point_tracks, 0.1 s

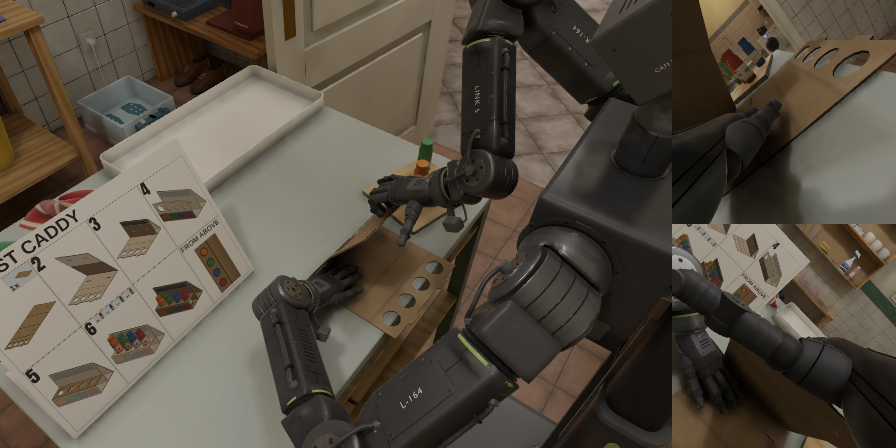R 103 0 922, -16 62 77, -86 -47 21, 51, tips 103 6 29, 19 69 88, 4 71 93, -11 66 89, -33 100 73. L -3 167 1043, 13 58 81, -58 70 -41, 27, tips 46 -87 62, 21 -121 81, 2 -132 82, -17 -127 75, -34 -103 71. Base. Camera 838, 1 -69 -72
0: (413.3, 175.1, 0.830)
1: (412.6, 232.7, 0.915)
2: (376.6, 213.3, 0.930)
3: (0.103, 0.006, 0.029)
4: (0.019, 0.069, 0.088)
5: (0.004, 0.071, 0.093)
6: (-0.011, 0.066, 0.089)
7: (-0.033, 0.100, 0.073)
10: (324.6, 277.7, 0.946)
11: (326.6, 317.0, 1.034)
12: (340.3, 298.8, 1.053)
13: (0.046, -0.087, 0.062)
14: (0.021, -0.121, 0.081)
15: (0.002, -0.132, 0.082)
16: (-0.017, -0.127, 0.075)
17: (-0.034, -0.103, 0.071)
base: (0.000, 0.000, 0.000)

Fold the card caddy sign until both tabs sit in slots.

0: (413.0, 181.7, 0.832)
1: (415.6, 239.7, 0.913)
2: (379.9, 221.0, 0.932)
4: (0.019, 0.068, 0.089)
7: (-0.034, 0.101, 0.073)
10: (324.7, 277.4, 0.951)
11: (328.5, 315.0, 1.039)
12: (337.7, 302.9, 1.053)
14: (0.023, -0.113, 0.089)
15: (0.006, -0.123, 0.092)
16: (-0.017, -0.127, 0.074)
17: (-0.033, -0.104, 0.071)
